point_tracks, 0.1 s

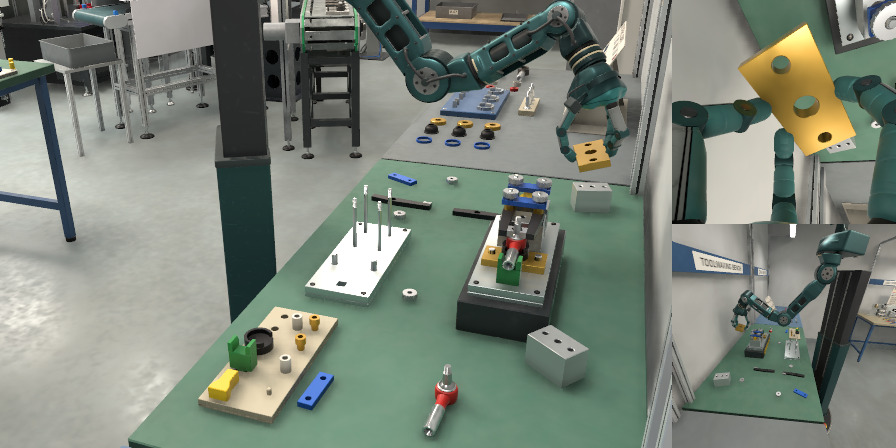R 488 -137 1321, 26 88 40, -30 -32 90, 47, tips 0 -21 146, 46 27 152, -18 10 148. Base. Camera 699, -2 -90 -43
0: (594.7, 85.4, 1.273)
1: (614.1, 152.5, 1.291)
2: (591.0, 144.0, 1.352)
3: (0.000, -0.021, 0.146)
4: (0.046, 0.027, 0.152)
5: (-0.018, 0.010, 0.148)
base: (0.000, 0.000, 0.000)

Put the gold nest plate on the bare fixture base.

0: (594.2, 84.2, 1.273)
1: (610.9, 150.4, 1.297)
2: (592.8, 143.8, 1.344)
3: (0.000, -0.010, 0.140)
4: (-0.003, -0.001, 0.131)
5: (0.007, -0.004, 0.130)
